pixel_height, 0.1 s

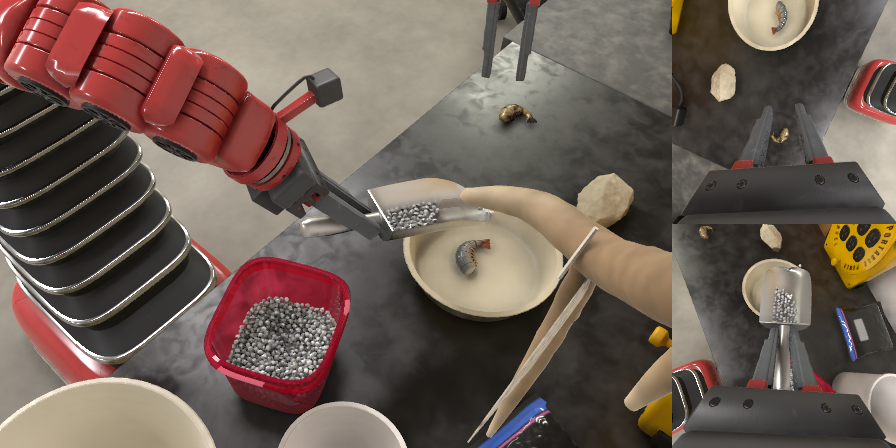R 26 559 457, 61 78 13, 32 -10 -94, 17. L 223 589 743, -2 93 -37, -96 9 27, 33. Camera 732, 0 78 63, 100 0 0

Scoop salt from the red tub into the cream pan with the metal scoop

R376220166478501515484 L503068143
